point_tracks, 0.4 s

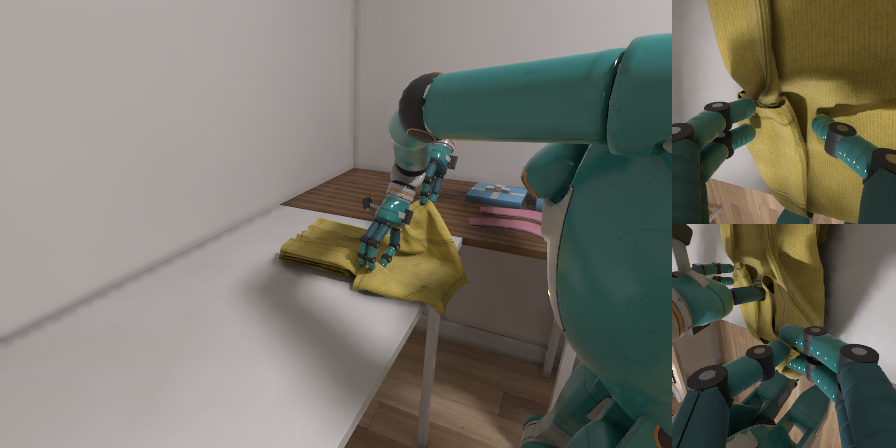R 214 -55 983, -35 90 -25, 31 36 88, 0, tips 0 -3 142, 12 4 145, -12 7 146. L 88 85 886, -33 94 7, 58 14 80, 45, tips 0 31 145, 12 -30 146, -12 -31 146. Base. Camera 1229, -1 -93 -37
0: (437.2, 157.8, 1.013)
1: (422.3, 198.6, 0.974)
2: (423.3, 201.9, 0.992)
3: (0.000, -0.003, 0.142)
4: (0.012, 0.004, 0.145)
5: (-0.012, 0.007, 0.146)
10: (393.4, 210.0, 0.877)
11: (382.2, 262.5, 0.912)
12: (367.4, 260.7, 0.860)
13: (0.000, 0.031, 0.145)
14: (0.012, -0.030, 0.146)
15: (-0.012, -0.031, 0.146)
base: (0.000, 0.000, 0.000)

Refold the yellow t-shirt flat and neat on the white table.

0: (437.1, 157.9, 1.013)
1: (422.2, 198.6, 0.975)
2: (423.2, 202.0, 0.992)
3: (0.000, 0.011, 0.134)
4: (0.012, -0.008, 0.139)
5: (-0.012, -0.008, 0.138)
10: (391.7, 212.4, 0.869)
11: (377.4, 264.9, 0.893)
12: (368.9, 264.0, 0.864)
13: (0.000, 0.012, 0.140)
14: (0.012, -0.015, 0.143)
15: (-0.012, -0.016, 0.143)
